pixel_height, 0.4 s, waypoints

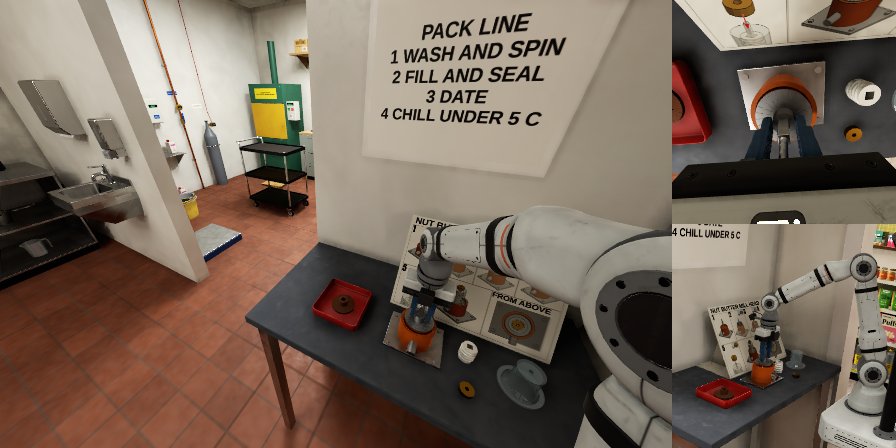R 223 501 389, 0 100 0, 89 0 -46, 27. Base. Camera 609, 0 51 86, 100 0 0

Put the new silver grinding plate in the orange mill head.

R420313104500500500473
